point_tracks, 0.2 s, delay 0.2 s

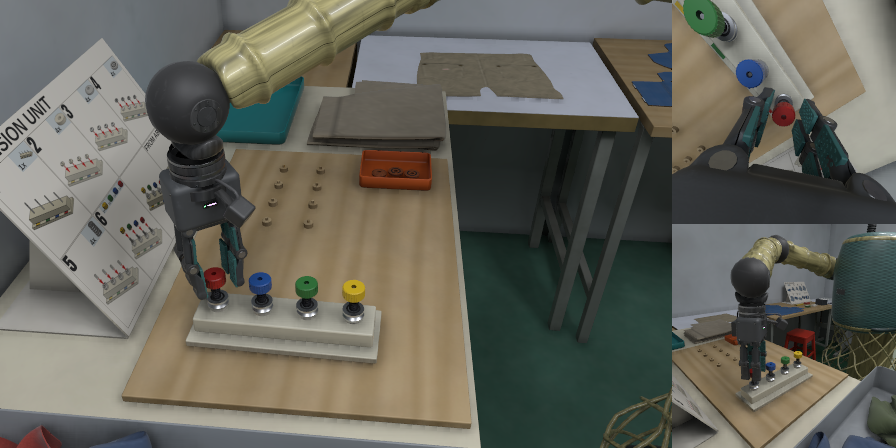R -156 60 807, 1 81 58, -87 29 -40, 36. Base. Camera 1426, 0 -81 -58
0: (200.5, 190.2, 0.737)
1: (233.1, 262.9, 0.818)
2: (191.5, 277.0, 0.796)
base: (0.000, 0.000, 0.000)

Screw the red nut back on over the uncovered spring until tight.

0: (200.6, 191.0, 0.738)
1: (220.3, 256.8, 0.831)
2: (204.8, 284.6, 0.786)
